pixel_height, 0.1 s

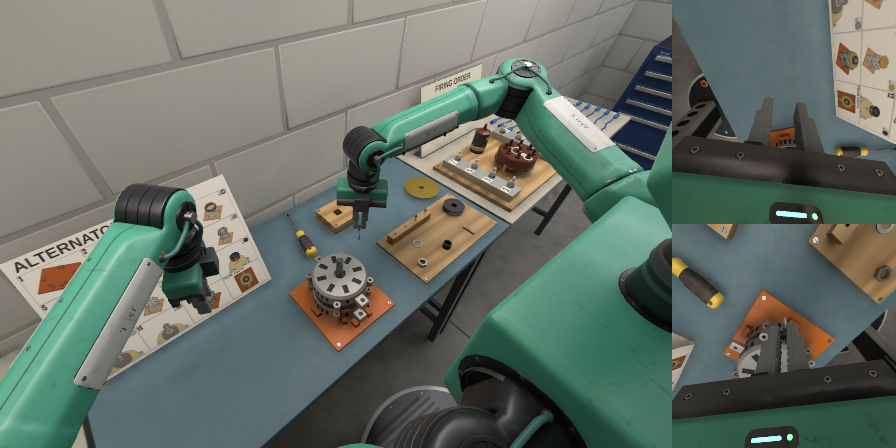R 64 544 544, 1 100 0, 100 -1 -8, 8. L -228 486 292, 0 100 0, -28 0 96, 24. Base. Camera 700, 1 71 70, 100 -1 0

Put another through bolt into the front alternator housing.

R345229158500500500492 L203298215 B500500500
